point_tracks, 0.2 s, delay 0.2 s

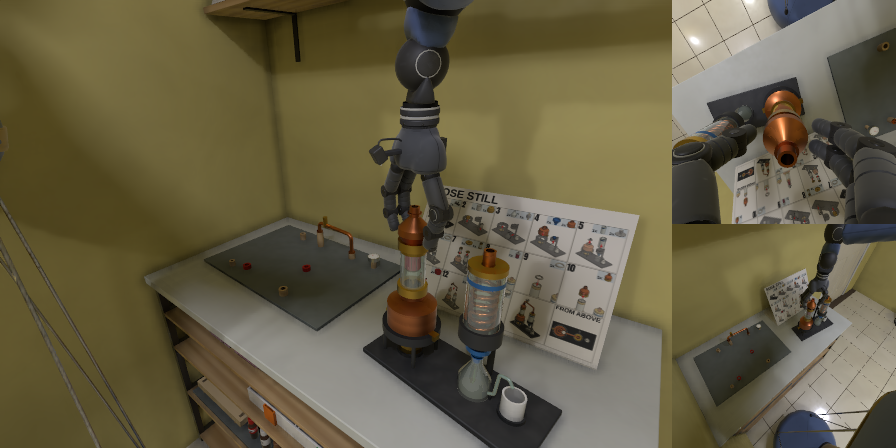R 139 7 619, 5 91 41, -35 -37 86, 70, tips 0 -47 176, 15 46 178, -15 45 178. Base. Camera 535, -5 -92 -38
0: (416.7, 160.1, 0.570)
1: (428.5, 237.4, 0.581)
2: (400.7, 217.9, 0.658)
3: (0.000, -0.047, 0.176)
4: (0.015, 0.046, 0.178)
5: (-0.015, 0.045, 0.178)
base: (0.000, 0.000, 0.000)

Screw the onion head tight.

0: (419.2, 159.4, 0.571)
1: (440.8, 230.7, 0.602)
2: (389.8, 222.9, 0.638)
3: (0.000, -0.048, 0.176)
